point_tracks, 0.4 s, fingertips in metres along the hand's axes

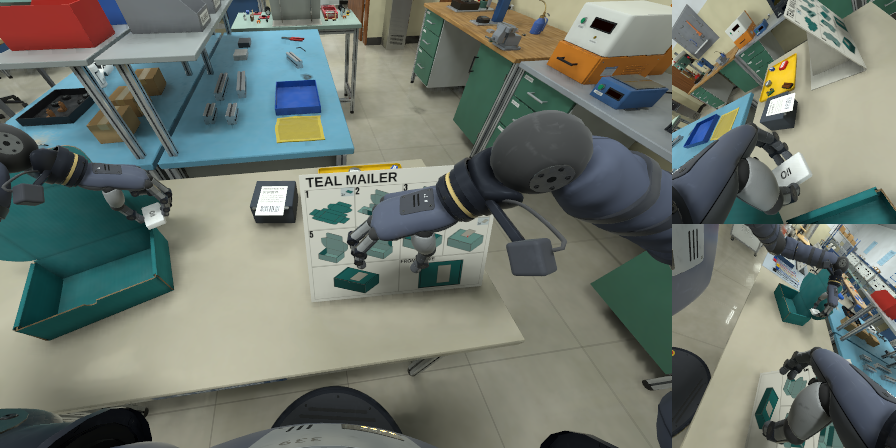R 80 57 386, 0 64 77, -98 -13 12, 66, tips 15 6 125, 23 87 125, 7 87 125, -10 40 66, -21 39 59. L -403 -24 557, 0 64 77, -83 43 -36, 30, tips 15 -23 124, 24 -68 125, 7 -68 125, -10 -43 56, -22 -42 51. Base. Head 2 50. Camera 587, 0 -64 -77
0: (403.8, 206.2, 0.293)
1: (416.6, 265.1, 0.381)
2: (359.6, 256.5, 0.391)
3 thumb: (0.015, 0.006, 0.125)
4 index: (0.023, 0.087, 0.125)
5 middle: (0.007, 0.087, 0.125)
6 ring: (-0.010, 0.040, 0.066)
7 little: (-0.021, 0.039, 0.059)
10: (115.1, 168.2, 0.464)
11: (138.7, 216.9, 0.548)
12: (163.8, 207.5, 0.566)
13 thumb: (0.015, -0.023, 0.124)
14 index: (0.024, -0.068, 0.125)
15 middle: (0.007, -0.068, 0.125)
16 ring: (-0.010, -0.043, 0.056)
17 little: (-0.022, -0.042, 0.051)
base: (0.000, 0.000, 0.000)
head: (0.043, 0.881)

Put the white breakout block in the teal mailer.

0: (404.3, 206.4, 0.293)
1: (416.9, 265.2, 0.380)
2: (359.9, 256.6, 0.391)
3 thumb: (0.015, 0.006, 0.124)
4 index: (0.024, 0.087, 0.126)
7 little: (-0.022, 0.039, 0.060)
10: (115.7, 168.2, 0.465)
11: (142.8, 215.6, 0.550)
12: (160.7, 208.8, 0.563)
13 thumb: (0.018, -0.046, 0.118)
14 index: (0.022, -0.057, 0.122)
15 middle: (0.006, -0.057, 0.121)
16 ring: (-0.011, -0.042, 0.056)
17 little: (-0.021, -0.042, 0.051)
base: (0.000, 0.000, 0.173)
